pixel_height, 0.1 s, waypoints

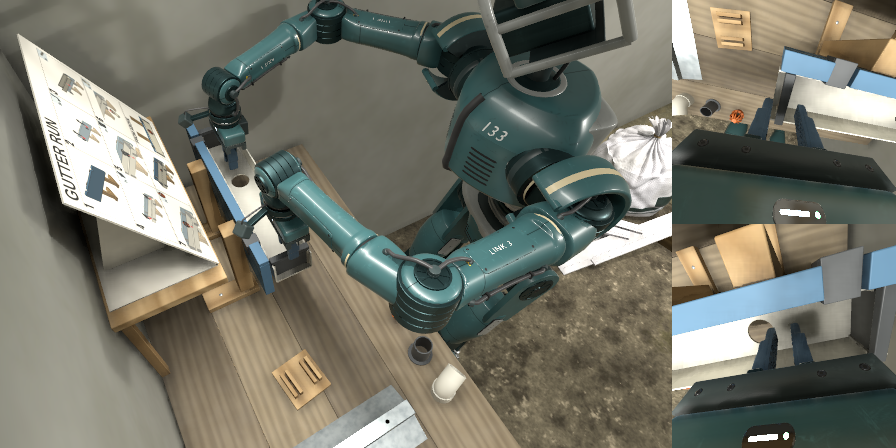R -246 822 794, -7 100 -4, -48 0 88, 20. L -89 773 517, 0 100 1, -49 -1 87, 32. Base. Camera 1043, 0 80 59, 100 0 0

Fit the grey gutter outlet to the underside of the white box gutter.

R227148258 L286234307499501500500 B500500500
